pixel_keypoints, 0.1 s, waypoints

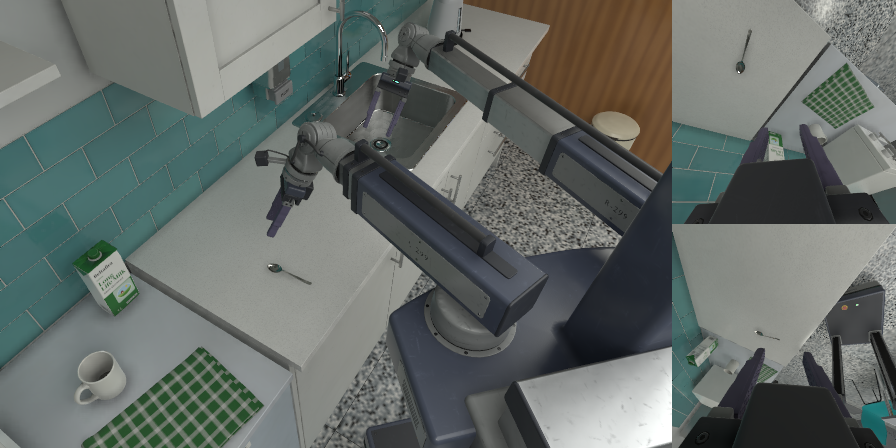R 111 -256 1314, -34 86 37, 93 37 -1, 53. L -142 -2 1093, -44 69 58, 12 68 -72, 43. Camera 1123, 0 -67 -74

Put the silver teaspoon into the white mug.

R555291492525349492550364492 L463427516440495520443471516
